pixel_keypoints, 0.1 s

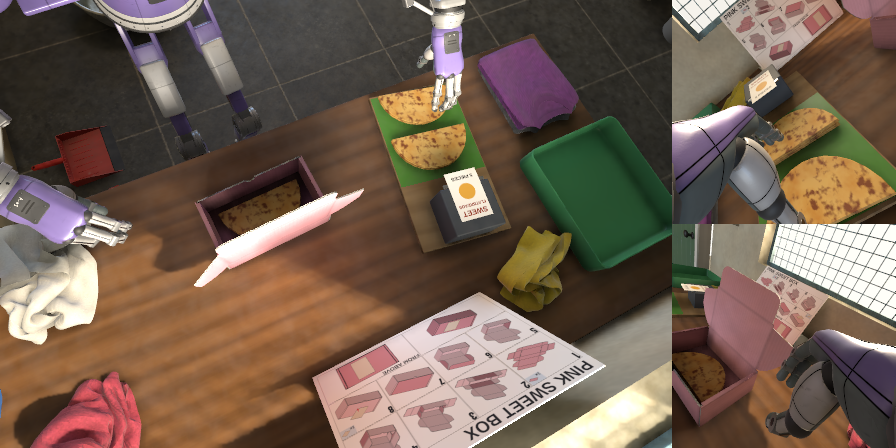R -373 -7 620, 21 16 96, 79 55 -26, 40, tips 15 19 124, 23 74 125, 6 74 125, -10 40 66. L 219 -325 881, -8 27 96, -28 -93 24, 96, tips 15 15 122, 21 -105 124, 4 -109 124, -12 -109 120. Base. Camera 843, 8 -27 -96

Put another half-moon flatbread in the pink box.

R205470500263477501288509499t500500500i500501500m500500500r500500500 L608242509582265507599327508t500500500i500497499m500500500r500500500 B500500500
